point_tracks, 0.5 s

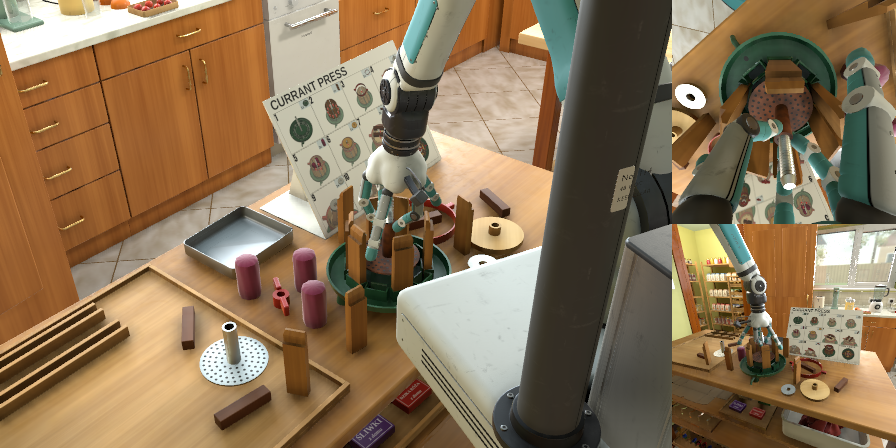R 92 -7 1248, -7 78 62, -79 -43 45, 17, tips 0 -16 146, 100 -32 140, 9 13 146, -9 14 146, -100 -33 140. Base. Camera 847, -3 -83 -56
0: (397.0, 161.1, 1.174)
1: (397.3, 223.6, 1.240)
2: (379.7, 214.6, 1.257)
3: (0.000, -0.016, 0.146)
4: (0.100, -0.032, 0.140)
5: (0.009, 0.013, 0.146)
6: (-0.009, 0.014, 0.146)
7: (-0.100, -0.033, 0.140)
base: (0.000, 0.000, 0.000)

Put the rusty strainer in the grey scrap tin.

0: (397.5, 86.2, 1.103)
1: (394.1, 155.0, 1.172)
2: (382.9, 149.8, 1.182)
3: (0.000, -0.001, 0.137)
4: (0.098, -0.032, 0.141)
5: (0.002, 0.001, 0.138)
6: (-0.002, 0.001, 0.138)
7: (-0.098, -0.032, 0.141)
